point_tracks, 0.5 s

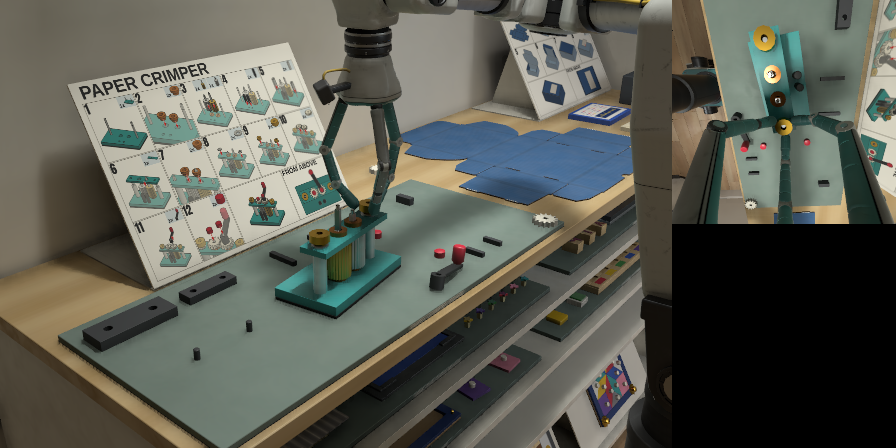R 45 -31 1001, 2 91 42, -27 -39 88, 25, tips 0 -20 199, 17 9 199, -14 11 200. Base. Camera 485, -1 -92 -40
0: (367.5, 116.2, 0.951)
1: (373.2, 206.9, 0.981)
2: (363.0, 194.9, 1.021)
3: (0.000, -0.020, 0.199)
4: (0.017, 0.009, 0.199)
5: (-0.014, 0.011, 0.200)
base: (0.000, 0.000, 0.000)

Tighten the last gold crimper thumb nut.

0: (370.0, 114.1, 0.948)
1: (386.9, 201.0, 0.992)
2: (350.2, 196.6, 1.006)
3: (0.000, -0.022, 0.199)
4: (0.019, 0.010, 0.199)
5: (-0.020, 0.013, 0.199)
